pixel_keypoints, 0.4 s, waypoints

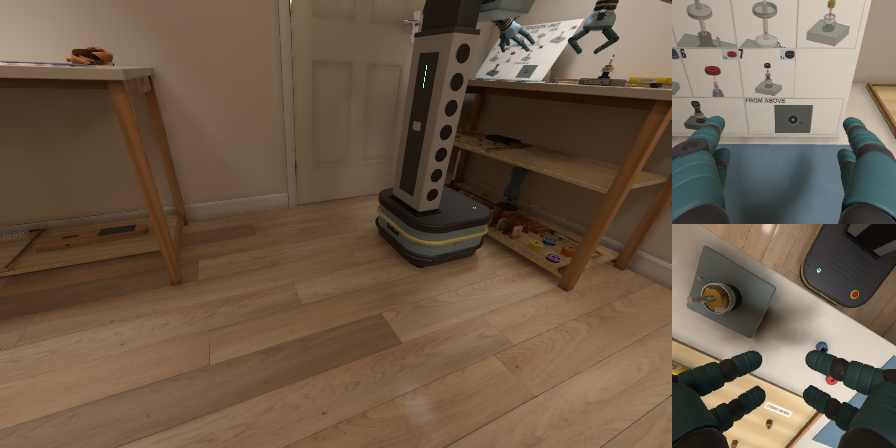R 914 -613 1024, -4 88 48, -79 -32 52, 34, tips 19 -25 109, 19 25 110, -19 25 109, -19 -25 109. L 890 -873 1375, 74 37 56, 38 46 -80, 112, tips 19 66 131, 19 -66 131, -19 -66 131, -19 66 131. Base. Camera 775, 3 -88 -48

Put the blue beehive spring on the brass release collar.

R734225586727279585714278578t500500500i500500500m500500500r500500500 L669206500 B500500500
